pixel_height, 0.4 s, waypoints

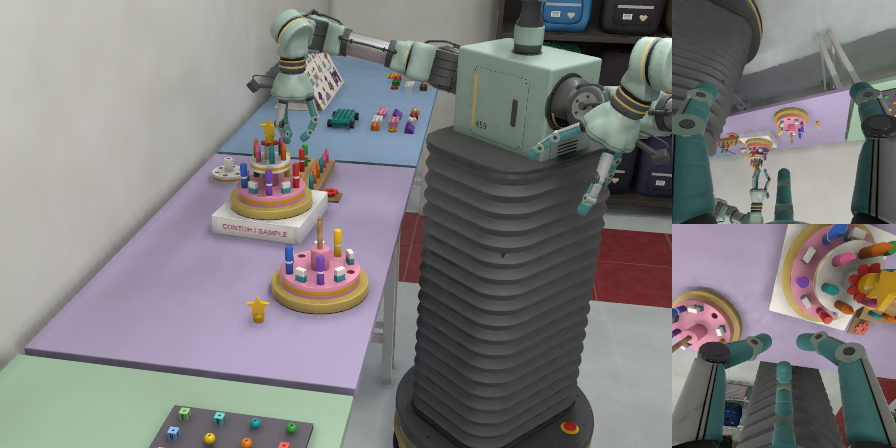R -97 565 1681, -1 100 0, 52 1 86, 32, tips 0 -24 146, 21 12 146, -21 12 147. L 415 489 1223, -37 90 22, -4 22 -98, 142, tips 0 82 147, 71 -41 147, -71 -41 147. Base. Camera 831, 0 43 90, 100 -1 0

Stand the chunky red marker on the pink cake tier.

R296122234500500500499t500501500i500500500m500500500 L573178342 B500500500
